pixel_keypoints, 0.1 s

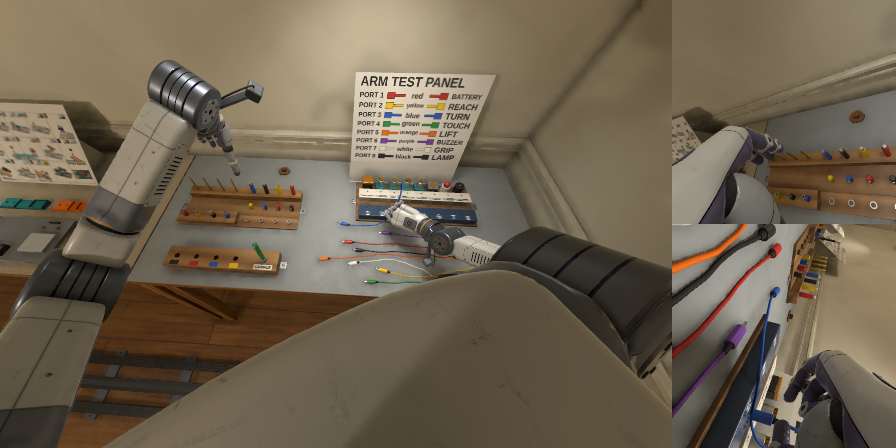R 222 -50 828, 9 -48 87, -99 -15 2, 10, tips 16 30 106, 18 65 108, 7 45 67, -10 41 59, -22 41 53. L -255 -166 566, 0 54 84, 46 75 -48, 96, tips 15 12 123, 21 -106 124, 4 -106 125, -13 -107 122, -28 -104 102. Base. Camera 742, 0 -54 -84

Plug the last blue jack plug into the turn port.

R571503463569480472558476466t500499500i500501500m500500505r500499503l501498505 L371324501400418501388375501 B500500500
